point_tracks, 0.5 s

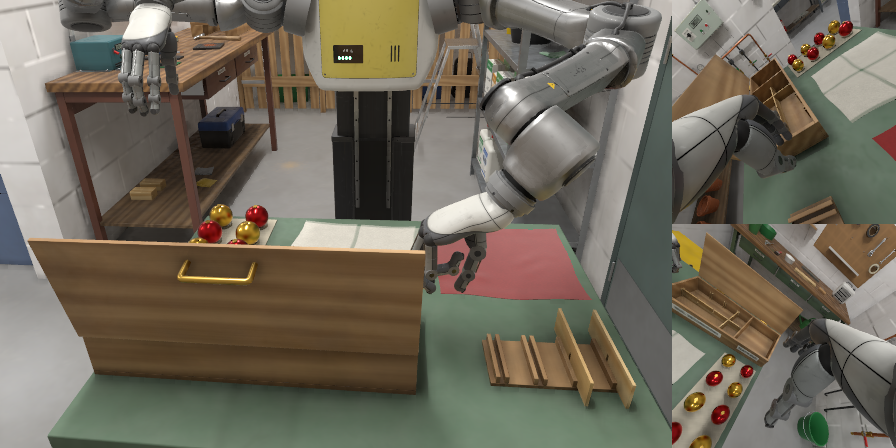R -293 -218 895, 3 88 47, -11 47 -88, 104, tips 9 -10 133, 25 112 135, 7 113 135, -11 113 131. L 155 81 741, 0 88 47, 100 4 -8, 25, tips 15 -30 134, 25 -71 136, 7 -71 135, -11 -43 71. Base. Camera 539, -3 -88 -47
0: (149.1, 20.7, 0.838)
1: (176.9, 86.7, 0.949)
2: (147.8, 105.4, 0.841)
3: (0.009, -0.010, 0.133)
4: (0.025, 0.112, 0.135)
5: (0.007, 0.113, 0.135)
6: (-0.011, 0.113, 0.131)
10: (453.2, 203.8, 0.684)
11: (460.5, 280.7, 0.740)
12: (428.1, 279.2, 0.743)
13: (0.015, -0.030, 0.134)
14: (0.025, -0.071, 0.136)
15: (0.007, -0.071, 0.135)
16: (-0.011, -0.043, 0.071)
base: (0.000, 0.000, 0.000)

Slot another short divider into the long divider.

0: (149.5, 20.5, 0.838)
1: (177.2, 86.6, 0.949)
2: (148.1, 105.2, 0.840)
10: (534.1, 206.8, 0.671)
11: (537.5, 285.0, 0.725)
12: (503.6, 283.7, 0.729)
13: (0.015, -0.029, 0.134)
